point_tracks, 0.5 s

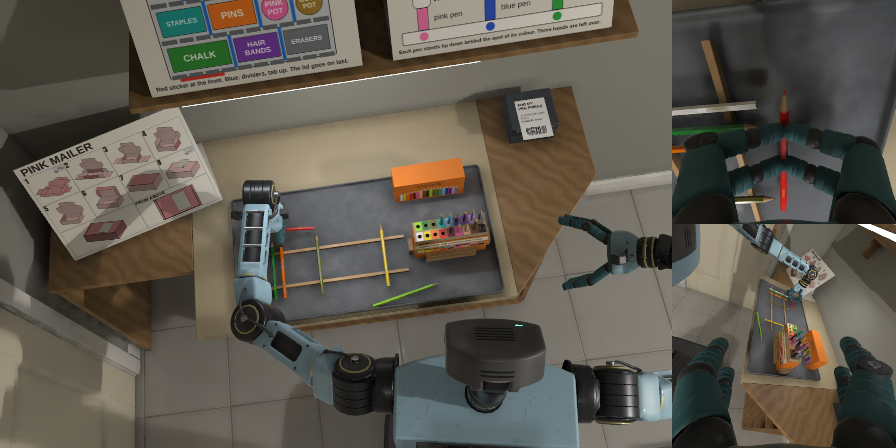R 470 57 1459, -82 2 57, -10 -99 -11, 112, tips 19 -66 131, 19 66 131, -19 66 131, -19 -66 131. L -154 19 1867, 10 40 91, -1 -92 40, 0, tips 19 7 108, 19 -7 108, -19 -7 108, -19 7 108. Base. Camera 1729, -10 -38 -92
0: (631.5, 251.3, 1.391)
1: (570.6, 283.2, 1.466)
2: (566.6, 218.7, 1.452)
3: (0.019, -0.066, 0.131)
4: (0.019, 0.066, 0.131)
5: (-0.019, 0.066, 0.131)
6: (-0.019, -0.066, 0.131)
10: (266.5, 211.4, 1.758)
11: (275.4, 227.0, 1.871)
12: (275.3, 234.1, 1.863)
13: (0.019, 0.007, 0.108)
14: (0.019, -0.007, 0.108)
15: (-0.019, -0.007, 0.108)
16: (-0.019, 0.007, 0.108)
base: (0.000, 0.000, 0.000)

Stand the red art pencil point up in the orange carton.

0: (631.6, 251.4, 1.391)
1: (570.7, 283.2, 1.466)
2: (566.7, 218.7, 1.452)
10: (272.4, 204.5, 1.704)
11: (287.4, 220.1, 1.816)
12: (283.0, 226.6, 1.811)
13: (0.019, 0.002, 0.104)
14: (0.019, 0.000, 0.102)
15: (-0.019, 0.001, 0.102)
16: (-0.019, -0.001, 0.102)
